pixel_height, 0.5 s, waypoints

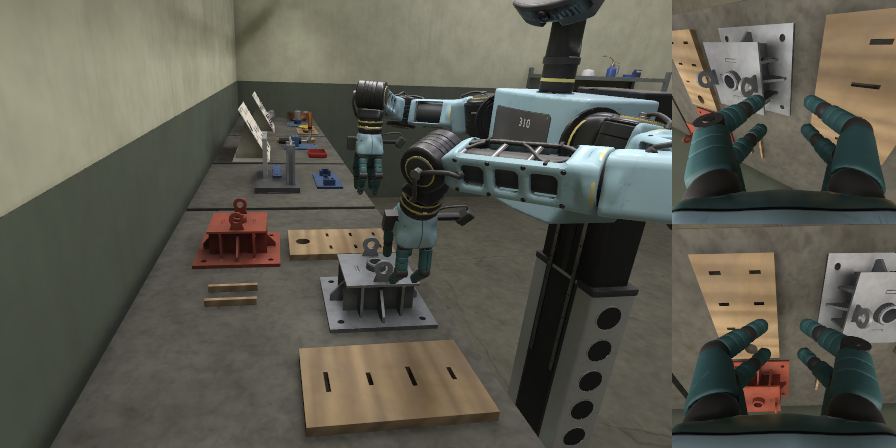R 85 288 1050, -1 100 -2, 13 -1 -99, 32, tips 19 -24 131, 19 24 131, -19 24 131, -19 -24 131. L 122 317 668, -5 90 43, 12 44 -89, 40, tips 19 28 131, 19 -28 131, -19 -28 131, -19 28 132. Base. Camera 498, 1 35 94, 100 -3 0

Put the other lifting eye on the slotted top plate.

R366174221501500499501i500500500m500499500r500500500 L400262180500500500499i500500500m500500500r500500500 B500500500
